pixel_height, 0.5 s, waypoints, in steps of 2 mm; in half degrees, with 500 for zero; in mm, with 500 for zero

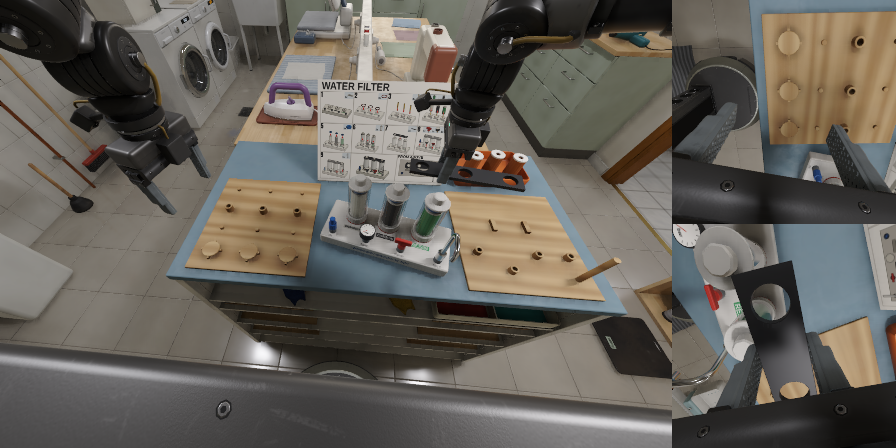R 238 361 417, 0 100 0, 25 0 97, 43. L -277 322 320, 0 100 0, 33 0 95, 88. Camera 1463, 0 80 60, 100 0 0

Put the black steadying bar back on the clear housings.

R395171548500509501490 L186187571
